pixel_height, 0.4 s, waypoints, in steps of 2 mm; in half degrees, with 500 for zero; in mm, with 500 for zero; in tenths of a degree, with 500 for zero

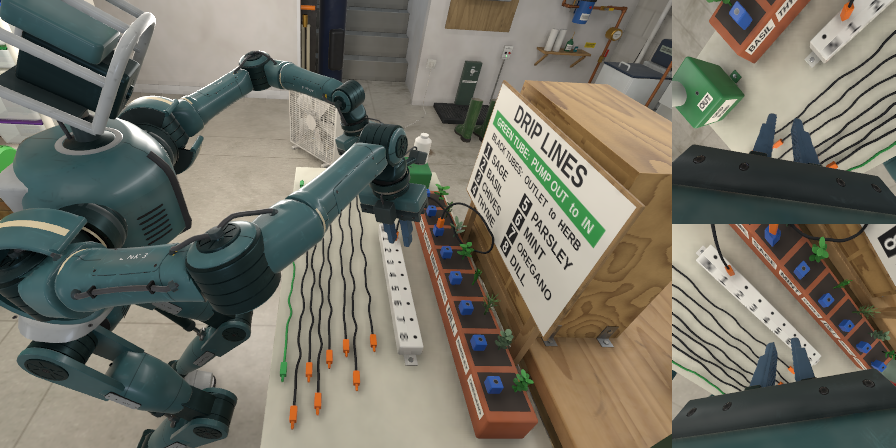R 149 464 530, 29 95 4, 83 -24 -51, 21. L 111 516 856, 31 95 -1, -79 25 -56, 22. Base. Camera 1435, 4 64 77, 100 -6 0

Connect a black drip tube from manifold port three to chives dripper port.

R389270474462478523500 L362153464536524525497 B500500500
